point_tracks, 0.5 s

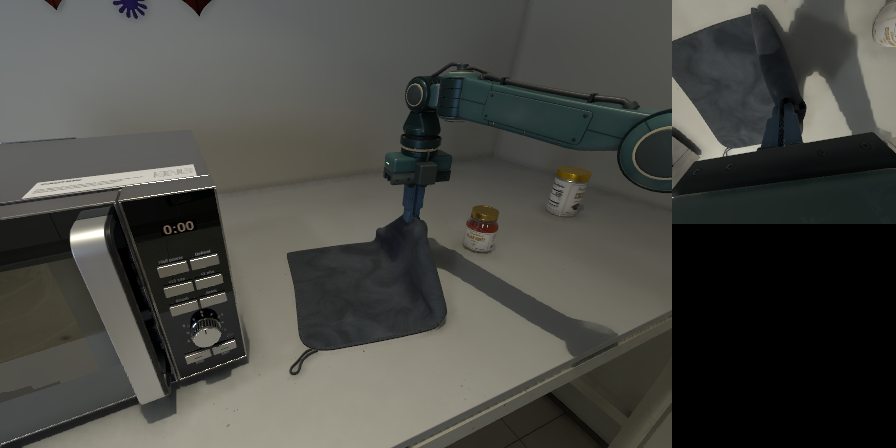R 147 -18 618, 0 89 46, 98 -9 18, 4. Camera 406, 0 -89 -46
0: (417.8, 153.1, 0.562)
1: (404.6, 214.3, 0.615)
2: (415.9, 213.3, 0.620)

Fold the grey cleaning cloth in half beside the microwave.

0: (404.4, 146.8, 0.551)
1: (392.9, 209.3, 0.606)
2: (402.6, 208.4, 0.610)
